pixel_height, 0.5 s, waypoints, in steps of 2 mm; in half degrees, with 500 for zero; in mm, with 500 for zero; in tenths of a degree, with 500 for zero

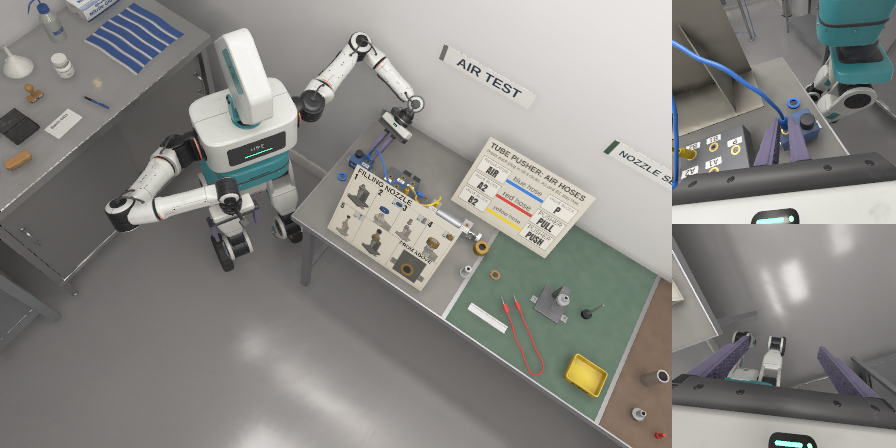R -209 1531 714, 0 100 0, -90 0 -45, 128. L 267 1639 1101, -58 65 -49, -64 0 77, 14. Base. Camera 2592, 7 90 44, 100 -8 0

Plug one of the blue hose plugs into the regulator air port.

R236228530 L370156471499500501486 B500500500
